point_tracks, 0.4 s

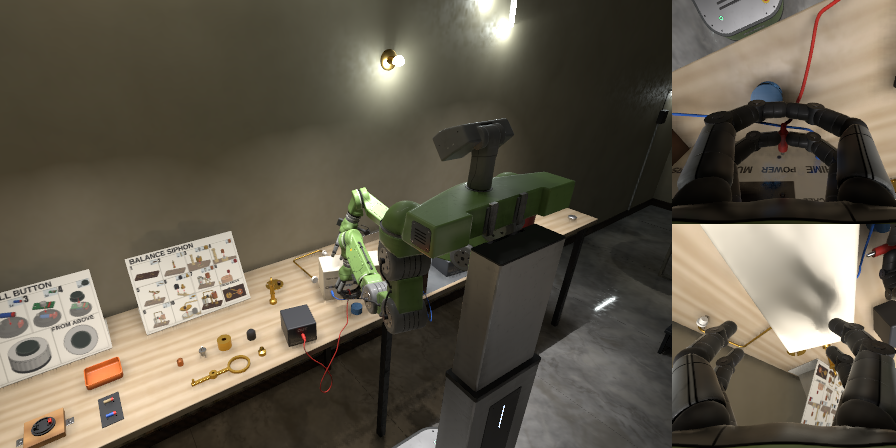R 17 104 1761, -33 82 47, -17 44 -88, 101, tips 18 -60 147, 18 57 147, -18 60 147, -18 -59 147. L 58 294 1658, 1 92 40, -98 8 -16, 0, tips 18 6 129, 18 -3 129, -18 -10 129, -18 10 129. Base. Camera 1085, -1 -89 -45
0: (348.6, 224.5, 1.705)
1: (341.1, 240.6, 1.815)
2: (336.6, 254.6, 1.708)
3: (0.018, -0.060, 0.147)
4: (0.018, 0.057, 0.147)
5: (-0.018, 0.060, 0.147)
6: (-0.018, -0.059, 0.147)
10: (349.6, 269.9, 1.610)
11: (347.0, 296.1, 1.656)
12: (351.9, 295.6, 1.659)
13: (0.018, 0.006, 0.129)
14: (0.018, -0.003, 0.129)
15: (-0.018, -0.010, 0.129)
16: (-0.018, 0.010, 0.129)
base: (0.000, 0.000, 0.000)

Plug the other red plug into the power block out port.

0: (348.5, 224.6, 1.704)
1: (340.9, 241.3, 1.809)
2: (336.8, 254.0, 1.712)
3: (0.018, -0.055, 0.147)
4: (0.018, 0.050, 0.147)
5: (-0.018, 0.057, 0.147)
6: (-0.018, -0.053, 0.147)
10: (350.3, 276.1, 1.626)
11: (347.8, 301.9, 1.672)
12: (352.7, 301.4, 1.675)
13: (0.018, -0.005, 0.121)
14: (0.018, 0.015, 0.116)
15: (-0.018, 0.008, 0.118)
16: (-0.018, -0.009, 0.117)
